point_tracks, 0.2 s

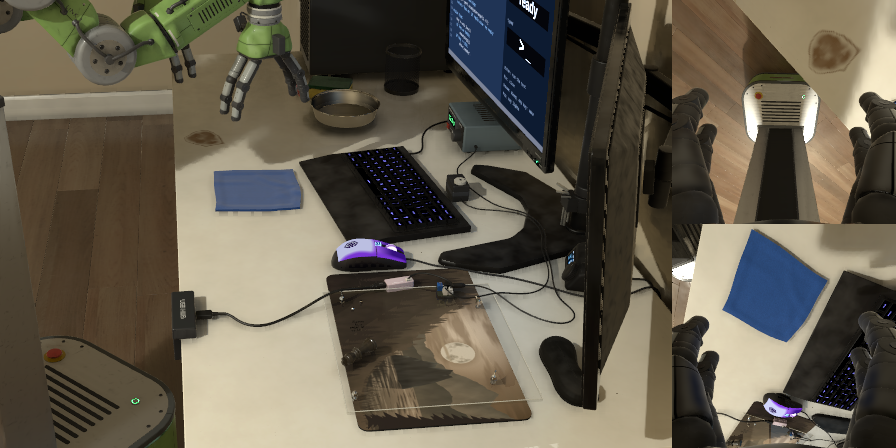R -126 -220 1760, -2 87 50, 79 -29 54, 126, tips 18 -74 147, 18 74 147, -18 74 147, -18 -74 147. L -356 -317 1966, -2 87 50, 81 31 -50, 126, tips 18 74 147, 18 -74 147, -18 -74 147, -18 74 147. Camera 1605, 2 -87 -50
0: (263.6, 35.8, 1.700)
1: (229.8, 109.5, 1.720)
2: (297.4, 91.5, 1.799)
3: (0.018, -0.074, 0.147)
4: (0.018, 0.074, 0.147)
5: (-0.018, 0.074, 0.147)
6: (-0.018, -0.074, 0.147)
10: (153.1, 5.8, 1.906)
11: (183.9, 72.9, 1.929)
12: (131.5, 56.2, 2.002)
13: (0.018, 0.074, 0.147)
14: (0.018, -0.074, 0.147)
15: (-0.018, -0.074, 0.147)
16: (-0.018, 0.074, 0.147)

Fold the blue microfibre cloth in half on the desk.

0: (263.3, 36.2, 1.703)
1: (226.3, 107.3, 1.732)
2: (300.4, 94.0, 1.794)
10: (153.0, 5.8, 1.906)
11: (183.9, 72.9, 1.929)
12: (131.5, 56.2, 2.002)
